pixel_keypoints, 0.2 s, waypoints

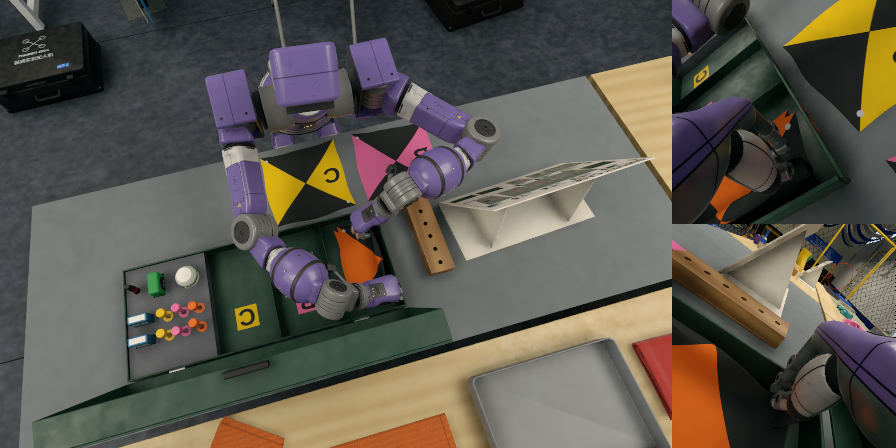R 140 178 985, 27 30 91, 93 -34 -16, 0, tips 15 39 124, 22 50 126, 2 47 124, -13 47 121. L 91 6 1054, 19 33 93, 94 -32 -8, 0, tips 17 -46 121, 22 -60 125, 4 -57 125, -12 -54 122. Base. Camera 1022, -2 -38 -93

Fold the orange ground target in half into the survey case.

R544587500543601501557593498t500489500i500516499m502520501r500516500 L525479500536498499523505501t497520503i499496500m500493500r500490500 B499500500
